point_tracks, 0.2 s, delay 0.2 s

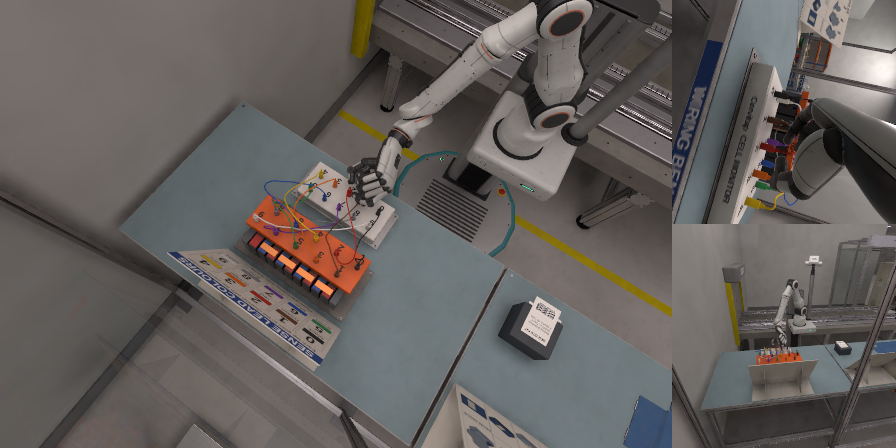R 40 -106 1133, -89 33 31, 21 90 -37, 13, tips 24 43 155, 24 91 157, 9 62 105, -14 57 94, -30 55 85. Base. Camera 1113, 5 -35 -94
0: (385.0, 173.1, 1.096)
1: (347.0, 183.3, 1.139)
2: (349.3, 192.6, 1.127)
3: (0.024, 0.043, 0.155)
4: (0.024, 0.091, 0.157)
5: (0.009, 0.062, 0.105)
6: (-0.014, 0.057, 0.094)
7: (-0.030, 0.055, 0.085)
base: (0.000, 0.000, 0.000)

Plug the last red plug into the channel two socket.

0: (394.1, 166.9, 1.069)
1: (355.5, 178.0, 1.117)
2: (358.0, 187.6, 1.106)
6: (-0.014, 0.057, 0.093)
